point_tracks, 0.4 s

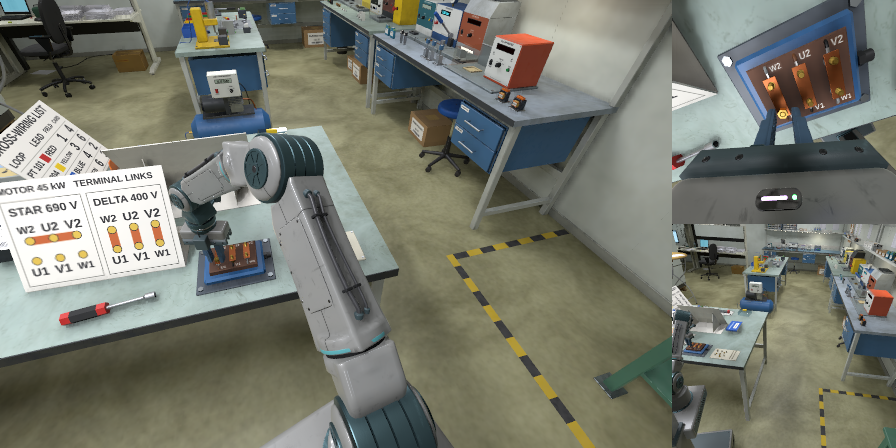R -333 93 855, 0 74 68, 100 2 -2, 21. Base. Camera 722, 0 -73 -68
0: (202.7, 224.8, 0.773)
1: (208.0, 256.2, 0.855)
2: (222.7, 256.5, 0.854)
base: (0.000, 0.000, 0.000)

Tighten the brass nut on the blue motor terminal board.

0: (202.5, 224.9, 0.773)
1: (209.2, 258.0, 0.850)
2: (221.2, 254.7, 0.859)
